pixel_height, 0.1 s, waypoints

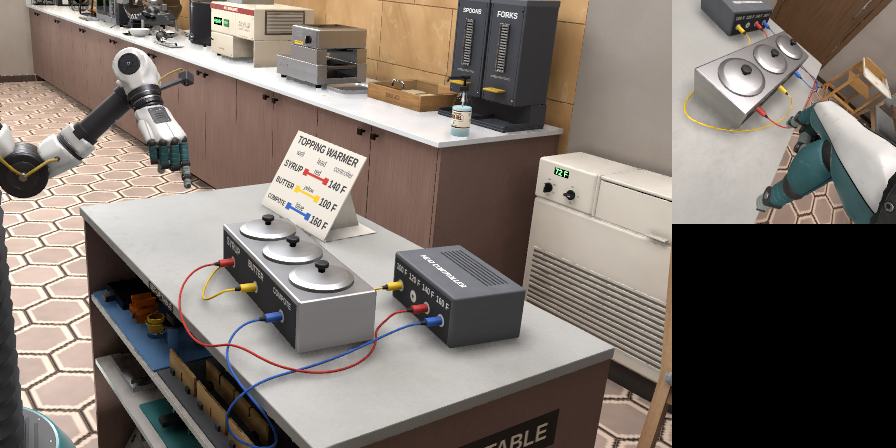R -299 416 1446, 5 100 5, 61 0 -79, 69, tips 15 -12 123, 15 101 125, 6 43 74, -10 40 66, -21 39 60. Base. Camera 600, 2 33 94, 100 -5 0

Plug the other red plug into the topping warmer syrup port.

done
